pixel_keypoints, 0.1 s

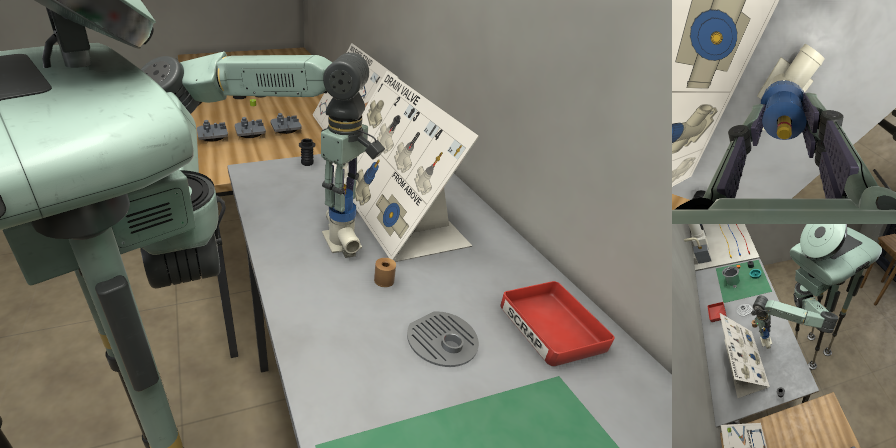R 14 -59 965, -2 82 57, -63 43 -65, 40. Base. Camera 611, 2 -83 -56

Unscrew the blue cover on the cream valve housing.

R508376500508448500503466499 B500500500
